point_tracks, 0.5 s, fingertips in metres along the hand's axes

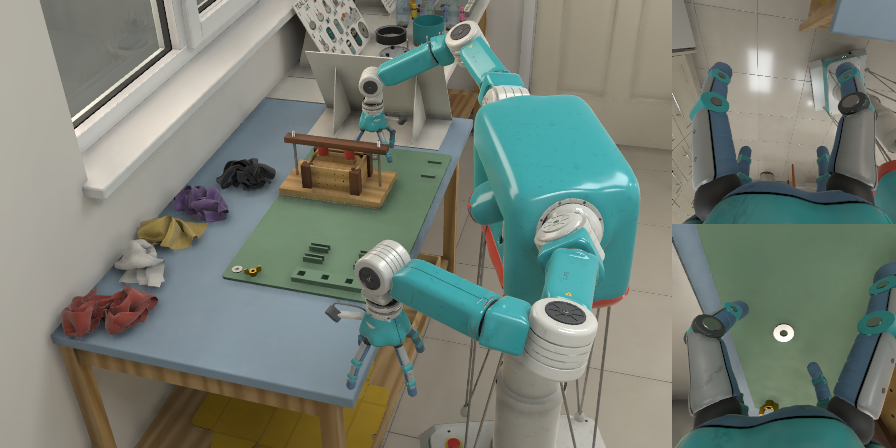R 112 -219 2395, 6 82 56, -90 28 -32, 95, tips 0 -56 123, 96 0 108, 0 52 123, -95 0 110. L 87 243 1413, 6 82 57, -54 -45 71, 126, tips 0 73 123, 73 0 123, 0 -73 123, -73 0 123. Base. Camera 1224, -6 -82 -57
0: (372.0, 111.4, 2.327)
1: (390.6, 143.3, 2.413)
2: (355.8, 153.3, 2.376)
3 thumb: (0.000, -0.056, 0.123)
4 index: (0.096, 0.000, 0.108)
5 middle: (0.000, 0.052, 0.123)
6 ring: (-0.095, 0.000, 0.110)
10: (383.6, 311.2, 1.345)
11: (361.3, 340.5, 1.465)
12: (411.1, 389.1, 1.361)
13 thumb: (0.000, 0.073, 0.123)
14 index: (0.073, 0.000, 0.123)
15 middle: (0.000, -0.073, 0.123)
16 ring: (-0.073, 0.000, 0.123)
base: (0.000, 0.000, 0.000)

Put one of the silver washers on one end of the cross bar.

0: (372.0, 113.3, 2.331)
1: (385.3, 146.7, 2.411)
2: (361.2, 153.6, 2.386)
3 thumb: (0.000, -0.041, 0.122)
5 middle: (0.000, 0.029, 0.111)
6 ring: (-0.097, 0.000, 0.109)
10: (383.4, 311.2, 1.345)
11: (361.2, 340.5, 1.465)
12: (410.9, 389.1, 1.362)
base: (0.000, 0.000, -0.001)
